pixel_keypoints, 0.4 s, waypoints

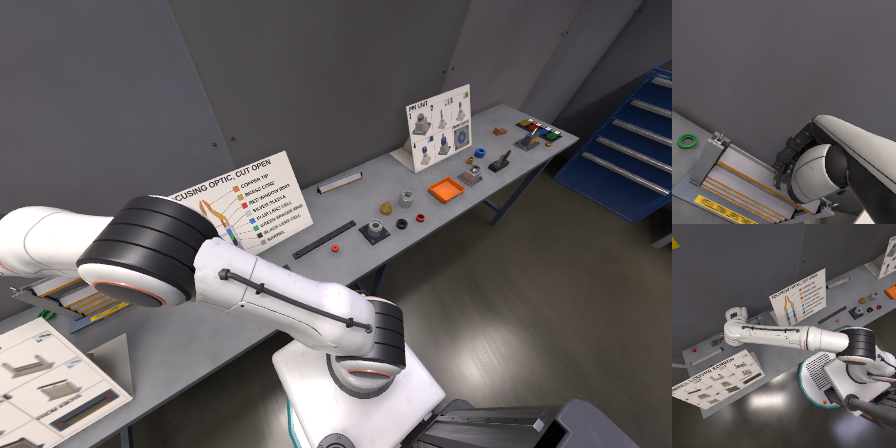R -681 106 641, -1 55 83, -49 -73 48, 0, tips 21 58 176, 33 75 178, 9 77 177, -14 61 79, -32 59 72. Base. Head -34 52. Camera 778, 0 -62 -79

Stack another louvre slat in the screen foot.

R206534534250570528250561528t501515495i498491496m499492496r500500499l501500501 B500500500
